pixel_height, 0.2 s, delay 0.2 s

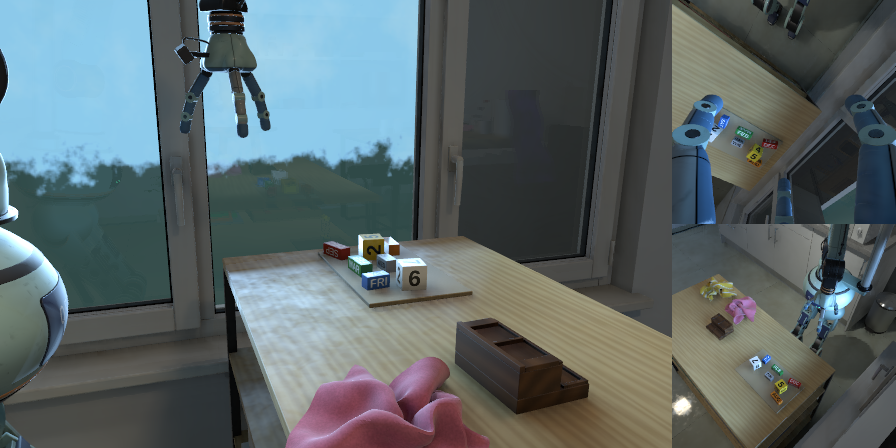R -179 67 968, 0 100 0, -38 0 92, 142, tips 0 -82 147, 71 41 147, -71 41 147. Base. Camera 352, 0 24 97, 100 0 0

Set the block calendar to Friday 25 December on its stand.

R231125284 B505491500
